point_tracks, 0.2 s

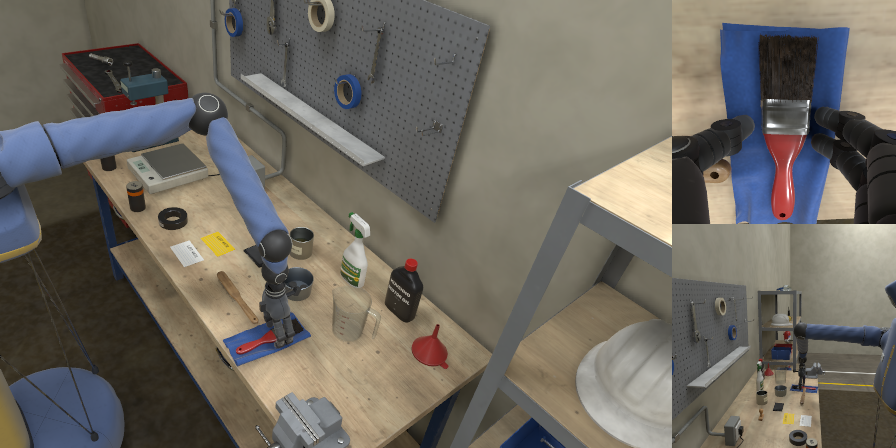R -188 336 1622, -7 78 62, 53 56 -64, 61, tips 0 -43 177, 15 41 178, -15 41 178. Camera 1298, 10 -79 -61
0: (274.5, 304.3, 1.547)
1: (269.0, 321.6, 1.648)
2: (280.7, 339.5, 1.596)
3: (0.000, -0.043, 0.177)
4: (0.015, 0.041, 0.178)
5: (-0.015, 0.041, 0.178)

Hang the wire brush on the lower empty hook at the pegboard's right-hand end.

0: (274.7, 302.6, 1.542)
1: (269.1, 320.0, 1.643)
2: (280.9, 337.9, 1.591)
4: (0.015, 0.040, 0.178)
5: (-0.015, 0.041, 0.179)
